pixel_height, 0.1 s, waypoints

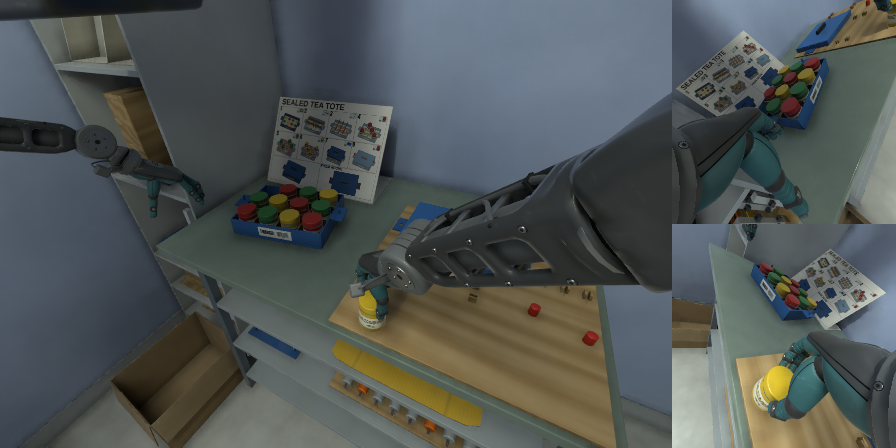R 50 458 383, 0 100 0, -26 0 97, 51, tips 15 14 124, 24 80 125, 6 80 125, -10 40 67. L -437 418 679, 0 100 0, -86 0 -50, 96, tips 15 12 123, 21 -106 124, 4 -106 125, -13 -107 122. Base. Camera 532, -3 59 81, 100 5 0

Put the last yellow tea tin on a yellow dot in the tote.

R372298074500500500482t501515499i499493500m500494499r500500496 L177205114 B500500500
